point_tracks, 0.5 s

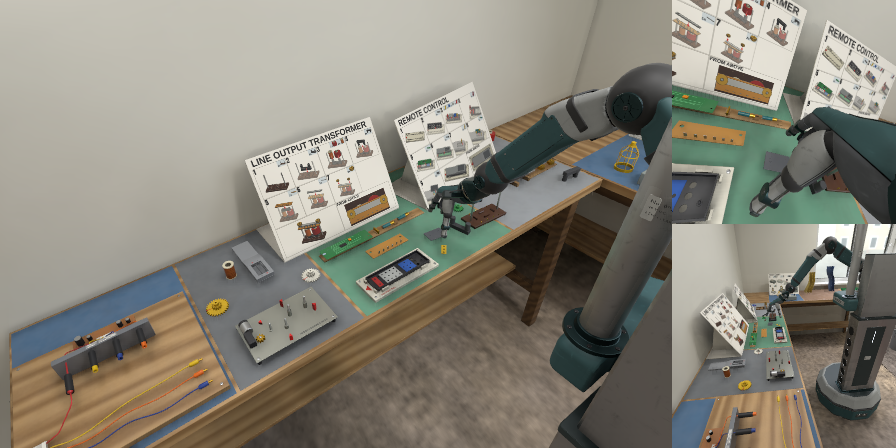R 279 -10 1125, -21 79 57, -12 -60 79, 71, tips 16 -12 123, 15 104 124, 6 44 74. Base. Camera 785, -6 -79 -61
0: (452.7, 182.2, 1.056)
1: (441.9, 229.6, 1.089)
2: (431.3, 209.8, 1.161)
3: (0.016, -0.012, 0.123)
4: (0.015, 0.104, 0.124)
5: (0.006, 0.044, 0.074)
base: (0.000, 0.000, 0.000)

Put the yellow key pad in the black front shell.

0: (452.8, 182.1, 1.056)
1: (442.0, 229.5, 1.089)
2: (431.4, 209.7, 1.161)
3: (0.016, -0.012, 0.124)
4: (0.015, 0.106, 0.124)
5: (0.006, 0.044, 0.075)
base: (-0.140, 0.016, -0.229)
